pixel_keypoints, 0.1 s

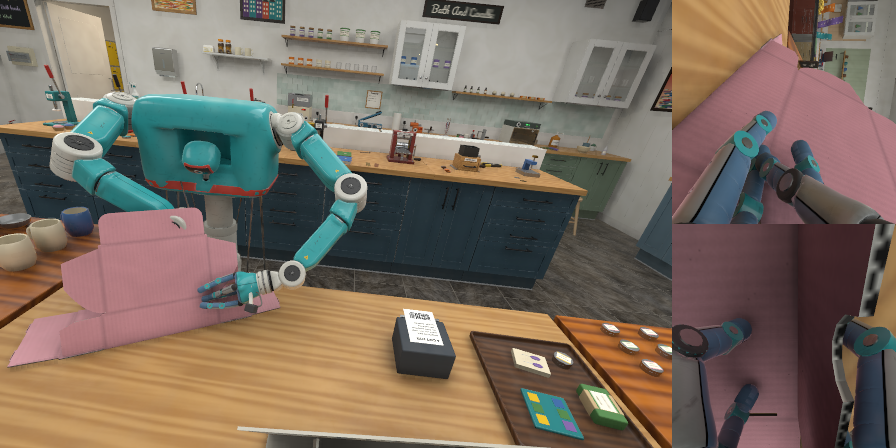R -426 194 869, -8 92 39, 37 -34 86, 66, tips 0 -40 123, 40 0 124, 0 40 123, -39 0 123. L -317 179 739, -96 21 -19, 12 -33 -94, 0, tips 0 -20 114, 17 0 130, 0 -26 132, -18 0 131. Base. Camera 1387, 9 -91 -41

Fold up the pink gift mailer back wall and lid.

R349548506340615504365588511t500499501i500500500m500499500r489500502 L420588502370606498373608507t500494495i500500500m500507499r501500500 B500500500
